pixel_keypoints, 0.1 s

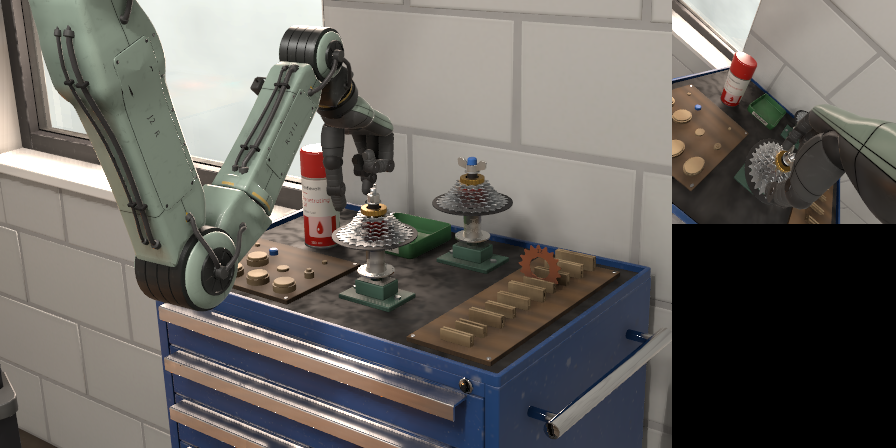R 27 -49 1615, 4 95 32, 54 -29 79, 38, tips 19 17 148, 20 95 150, 8 53 90, -13 48 79. Base. Camera 656, -5 -94 -33

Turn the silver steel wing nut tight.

R519333500512458499533441502t501500500i499504500m500500500r500500500 B500500500
